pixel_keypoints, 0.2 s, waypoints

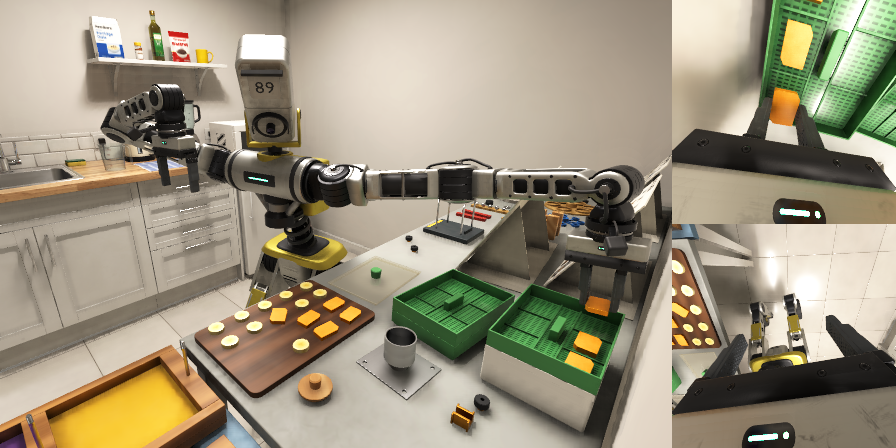R -400 -102 918, 0 94 35, -83 -19 52, 110. L 471 138 640, 7 96 27, -72 -14 68, 33. Base. Camera 486, 0 -94 -35

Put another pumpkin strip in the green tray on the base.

L771521499746610497778622503 B500500500
